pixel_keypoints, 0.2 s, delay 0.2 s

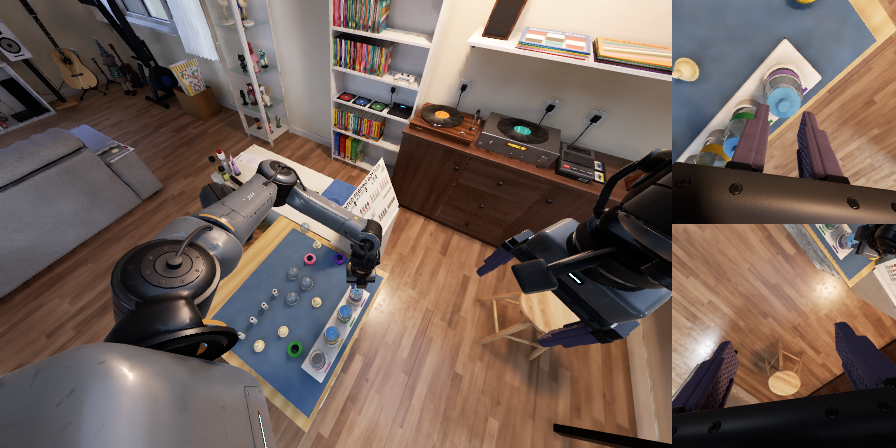R 253 105 311, 0 58 81, -42 -74 53, 94. L 82 222 825, 0 59 81, 100 -2 1, 30. Base. Camera 1738, 0 -58 -81

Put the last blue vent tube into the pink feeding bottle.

R762553500 L524567495528587496514587496 B500500500
